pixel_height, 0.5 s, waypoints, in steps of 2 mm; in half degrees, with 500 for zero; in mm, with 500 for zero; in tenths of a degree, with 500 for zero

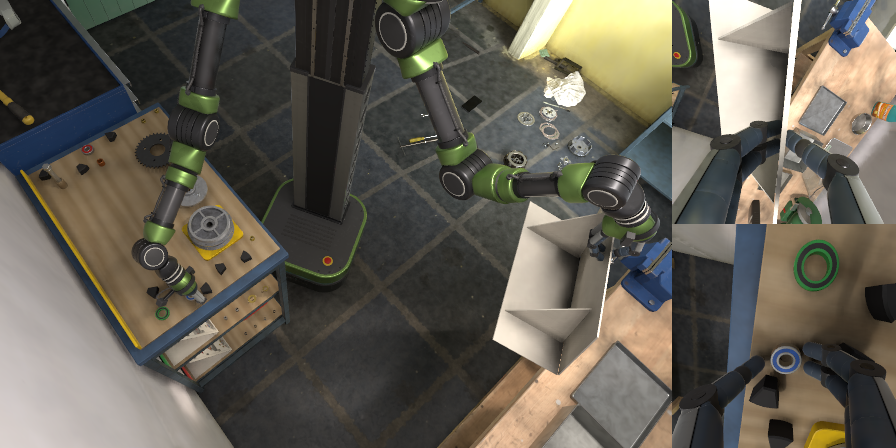R -341 1298 396, 0 100 0, -85 0 53, 41, tips 0 -30 145, 12 29 146, -12 28 147. L 645 832 367, 21 97 -9, 89 -23 -39, 0, tips 0 6 145, 12 -8 146, -12 -8 146. Base. Camera 2176, 6 89 45, 100 -7 0

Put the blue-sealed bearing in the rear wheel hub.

R190294437500501500501t500499500i500500500m500499500 L606252673t500479488i500521488m500523487 B500500500
